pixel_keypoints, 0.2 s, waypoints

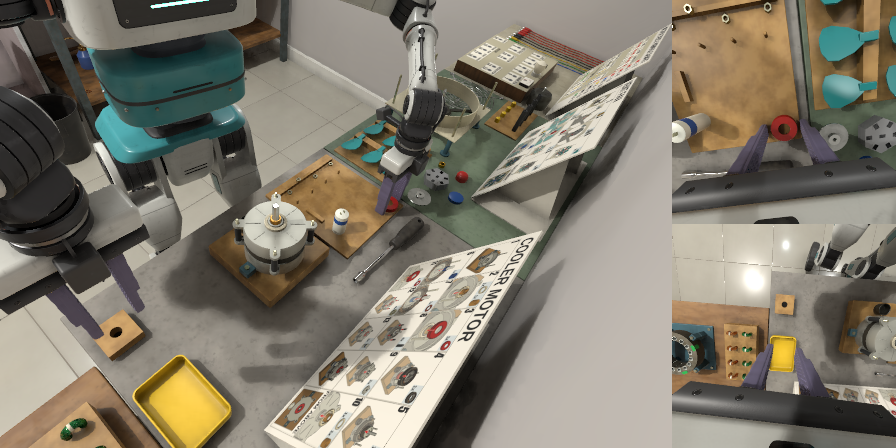R -268 107 458, -13 63 76, 69 -50 53, 39. L 127 -54 903, -14 63 76, 64 -53 56, 60. Base. Camera 654, 13 -63 -76

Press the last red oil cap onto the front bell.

R239547500 L566408499557459487547471512 B500500500
